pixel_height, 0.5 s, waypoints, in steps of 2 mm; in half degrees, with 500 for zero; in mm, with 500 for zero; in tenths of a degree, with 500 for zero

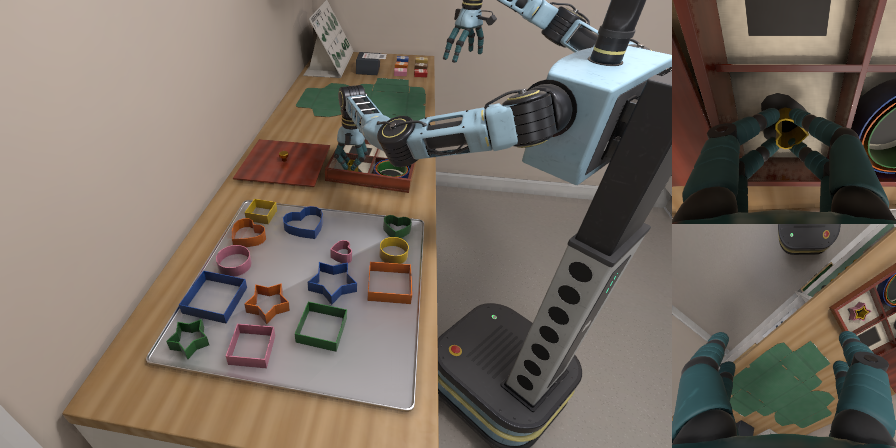R 414 428 1422, 0 100 0, -78 0 -63, 112, tips 19 -66 131, 19 66 131, -19 66 131, -19 -66 131. L 44 701 1183, 0 100 0, 96 0 -27, 9, tips 19 13 130, 19 -12 130, -19 -12 130, -19 12 129. Base. Camera 1589, 0 63 78, 100 0 0

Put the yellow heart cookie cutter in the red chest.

L350163444500500500514t500509501i500491501m500491501r500509501 B500500500
